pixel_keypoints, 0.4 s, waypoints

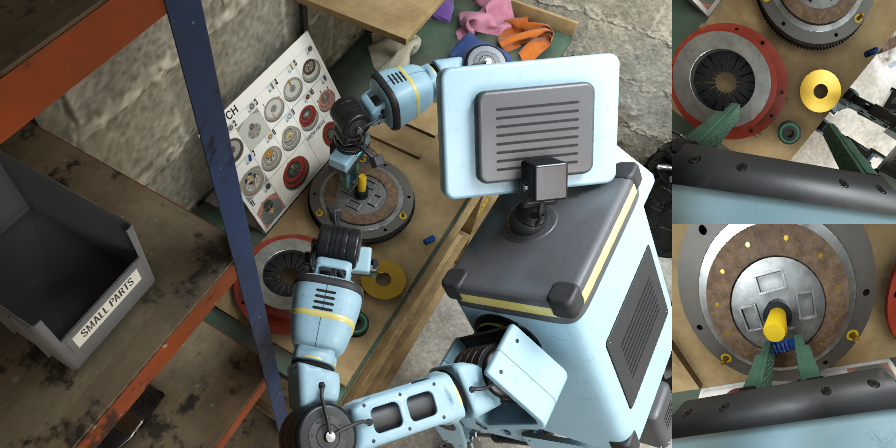R 31 -109 1477, 0 57 82, -52 70 -49, 27. L 13 92 1233, 4 26 96, 99 9 -6, 110. Base. Camera 1237, 0 -57 -82

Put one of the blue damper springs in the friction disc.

R513385502515430498510438507 L503547500
